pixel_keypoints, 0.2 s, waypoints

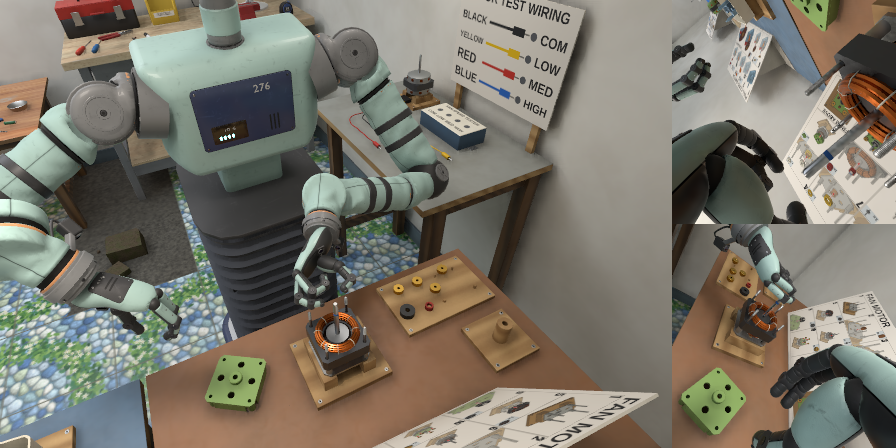R -249 142 557, 5 75 66, 100 1 -8, 30, tips 13 18 104, 20 61 105, 5 61 105. L 0 111 604, 58 62 -53, 82 -41 40, 18, tips 14 -18 91, 14 -61 91, 5 -36 62. Base. Camera 664, -5 -75 -66

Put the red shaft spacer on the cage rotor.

R283565500299653500338655500t500500500i499500499m500501500 L456521482507592480488609483t500501500i500500500m500500500 B500500500
